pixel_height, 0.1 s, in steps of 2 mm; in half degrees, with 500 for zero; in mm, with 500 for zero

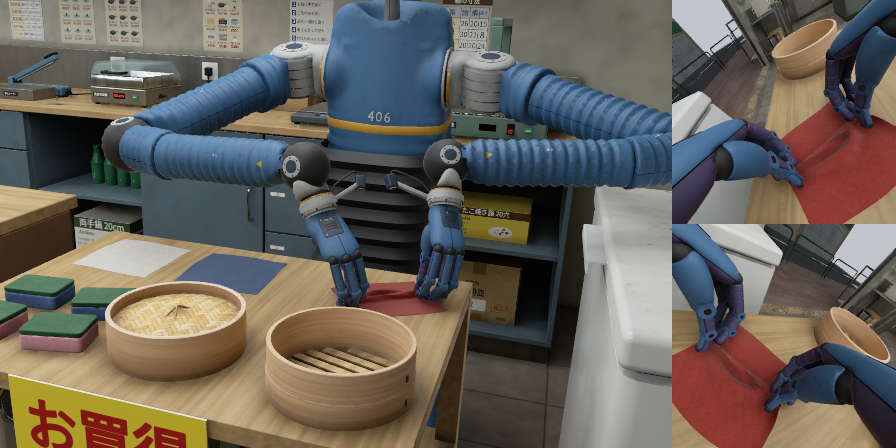R 40 463 1083, 17 97 17, 36 10 -93, 8, tips 15 33 145, 22 54 140, 6 57 140, -10 54 137. L 168 463 1121, -23 97 5, -20 -10 97, 9, tips 16 -33 144, 22 -56 140, 6 -57 140, -10 -55 137. Camera 1229, 1 30 96, 100 -3 0

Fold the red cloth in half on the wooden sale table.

R349296381504500501492t500504500i500496500m500498501r500498501 L421289382504500502491t500494500i500505500m500503501r500503501
